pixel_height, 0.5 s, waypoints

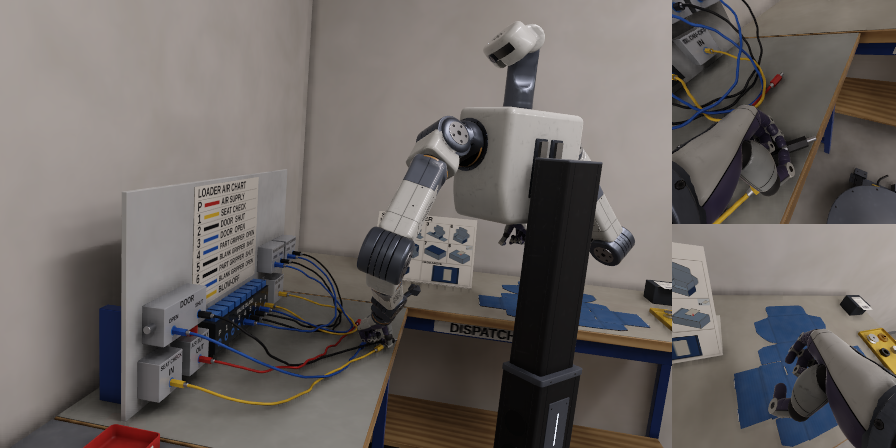R 644 347 1897, -23 93 28, 77 0 64, 19, tips 17 23 106, 17 70 107, 6 44 75, -10 40 66, -21 39 59. L 173 577 1444, 29 93 20, 56 0 -83, 0, tips 18 -37 105, 19 -53 106, 7 -44 72, -10 -40 64, -21 -40 58. Base. Camera 574, 1 16 99, 100 -7 0

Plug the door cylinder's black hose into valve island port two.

R506245227500500500501t500500500m500500499r500500500l500500500 L382345000500500499500t503483490i504515490m500500494r500500496l501499497
